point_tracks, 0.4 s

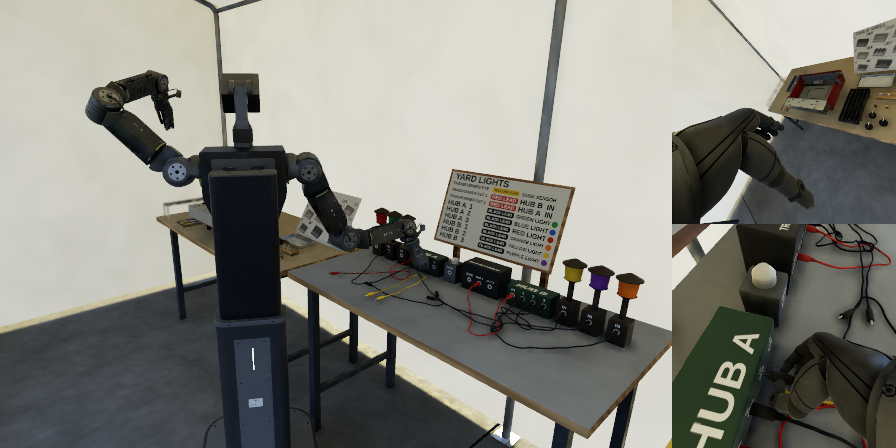R 368 182 1907, 17 63 75, 44 63 -63, 3, tips 15 25 91, 15 46 93, 6 37 56, -8 35 49, -18 34 45. L -674 -391 1819, 0 96 28, 17 28 -95, 81, tips 13 10 103, 18 -89 104, 3 -90 105, -11 -90 102, -24 -88 86. Base. Camera 1570, 0 -96 -28
0: (420.9, 249.3, 1.816)
1: (420.2, 264.0, 1.914)
2: (423.4, 267.9, 1.899)
3: (0.015, 0.025, 0.091)
4: (0.015, 0.046, 0.093)
5: (0.006, 0.037, 0.056)
6: (-0.008, 0.035, 0.049)
7: (-0.018, 0.034, 0.045)
10: (165.1, 95.4, 1.786)
11: (165.9, 127.2, 1.772)
12: (170.5, 125.4, 1.867)
13: (0.013, 0.010, 0.103)
14: (0.018, -0.089, 0.104)
15: (0.003, -0.090, 0.105)
16: (-0.011, -0.090, 0.102)
17: (-0.024, -0.088, 0.086)
base: (0.000, 0.000, 0.000)

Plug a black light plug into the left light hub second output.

0: (421.7, 248.9, 1.819)
1: (421.2, 264.0, 1.916)
2: (423.9, 267.3, 1.903)
3: (0.014, 0.029, 0.090)
4: (0.016, 0.039, 0.090)
6: (-0.009, 0.035, 0.049)
7: (-0.017, 0.034, 0.045)
10: (165.1, 95.4, 1.785)
11: (165.9, 127.2, 1.772)
12: (170.5, 125.4, 1.867)
